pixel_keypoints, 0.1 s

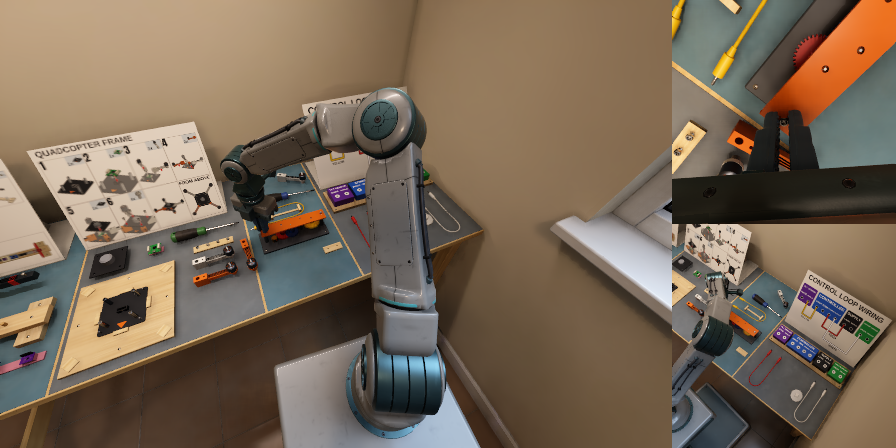R -217 10 750, 0 65 76, 93 27 -24, 8. Base. Camera 643, 0 -66 -75

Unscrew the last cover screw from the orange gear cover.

R416460500423504495429504505 B500500500
